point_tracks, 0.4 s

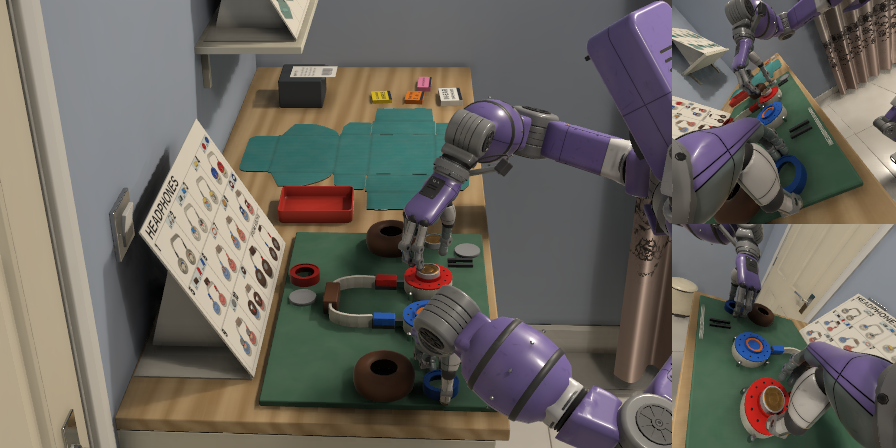R 162 54 1771, -1 89 46, -74 30 -60, 52, tips 15 13 124, 24 80 125, 6 80 126, -10 41 66. L 159 236 1545, 2 85 52, 8 52 -85, 57, tips 15 -11 124, 23 -84 126, 6 -82 125, -10 -40 66. Base. Camera 988, -3 -87 -48
0: (431.8, 191.6, 1.716)
1: (442.4, 247.5, 1.793)
2: (414.1, 260.8, 1.750)
3: (0.015, 0.013, 0.124)
4: (0.024, 0.080, 0.125)
5: (0.006, 0.080, 0.126)
6: (-0.010, 0.041, 0.066)
10: (442.7, 315.4, 1.482)
11: (444.6, 396.1, 1.512)
12: (436.2, 362.9, 1.577)
13: (0.015, -0.011, 0.124)
14: (0.023, -0.084, 0.126)
15: (0.006, -0.082, 0.125)
16: (-0.010, -0.040, 0.066)
base: (0.000, 0.000, 0.000)

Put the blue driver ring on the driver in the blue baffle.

0: (433.6, 176.8, 1.756)
1: (441.5, 231.3, 1.835)
2: (419.1, 245.9, 1.785)
3: (0.015, 0.014, 0.124)
5: (0.006, 0.080, 0.125)
10: (442.7, 315.2, 1.482)
11: (443.9, 393.3, 1.517)
12: (436.8, 365.1, 1.573)
13: (0.015, -0.014, 0.124)
14: (0.023, -0.076, 0.126)
15: (0.006, -0.077, 0.125)
